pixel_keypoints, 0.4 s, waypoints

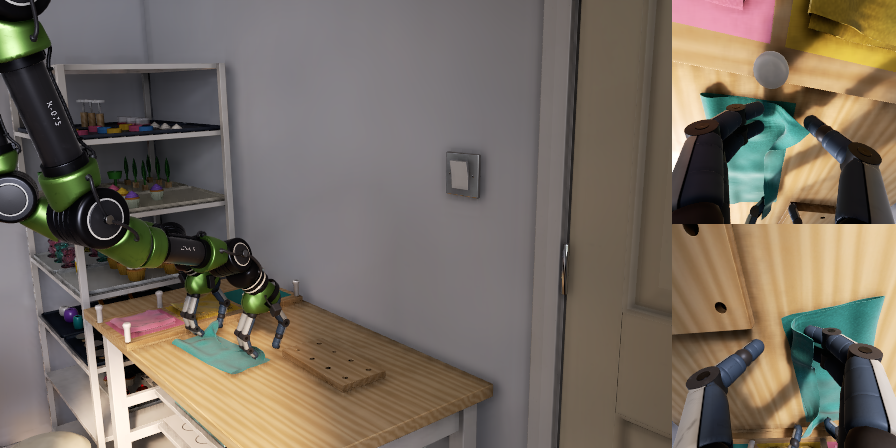R -161 272 1480, 2 96 27, -81 18 -56, 43, tips 0 -31 145, 12 30 147, -12 30 147. L -311 248 1618, 8 98 19, 70 -19 68, 43, tips 0 31 145, 12 -30 146, -12 -29 147. Base. Camera 1383, -3 -98 -21

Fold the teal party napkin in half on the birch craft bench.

R425605500439675499417685502t500502500i500498500m500498500 L366579500382644499364655502t500498500i500502500m500501500 B500500500
